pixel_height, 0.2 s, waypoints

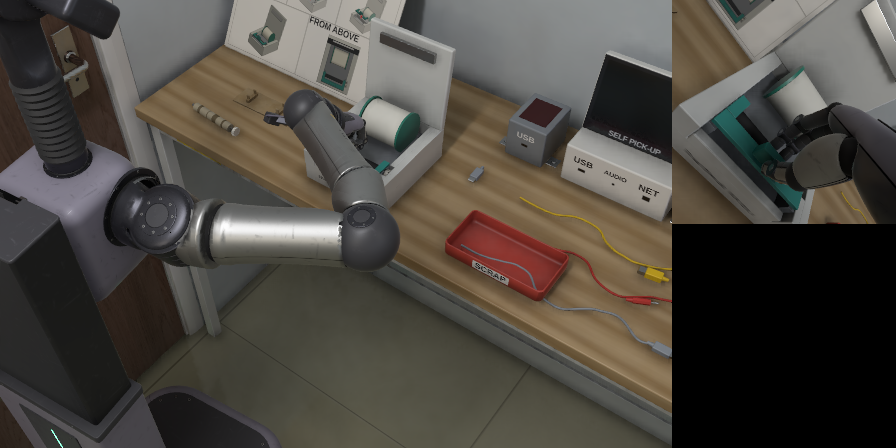R -29 997 1090, 6 100 2, 60 -5 80, 11, tips 12 31 105, 18 54 105, 2 54 107, -8 34 55. Base. Camera 1095, -3 74 68, 100 5 0

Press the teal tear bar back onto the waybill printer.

R345149104499500501518t500487499i500510501m500508499r500500500 B500500500
